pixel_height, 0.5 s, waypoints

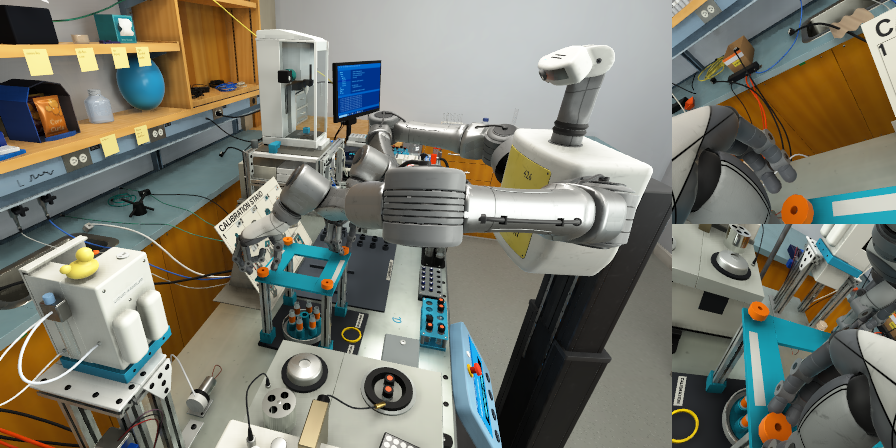R 35 493 819, 3 100 -3, -72 0 -70, 19, tips 16 33 134, 26 69 135, 7 68 135, -11 47 60. L -162 484 710, 1 100 1, 99 -1 14, 40, tips 14 -23 134, 26 -79 135, 6 -79 135, -11 -44 71. Base. Camera 731, 1 46 89, 100 -3 0

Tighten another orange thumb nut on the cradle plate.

R343246239499614501484t500518495i499491498m499492497r500500500 L261264247498402501499t500499500i500500500m500499500r500500499 B500500500
